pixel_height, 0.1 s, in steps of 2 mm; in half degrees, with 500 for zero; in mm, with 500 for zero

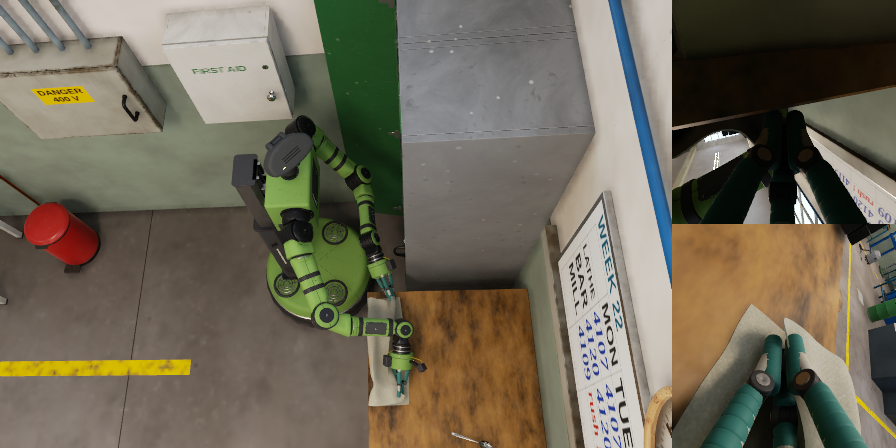R -32 2137 258, -10 38 -92, -13 -92 -37, 4. L -46 2137 605, 32 33 -89, 84 32 43, 5. Camera 2159, -11 91 39, 99 12 0

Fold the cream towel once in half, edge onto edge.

R398393009501500500496 L391298009506497506495
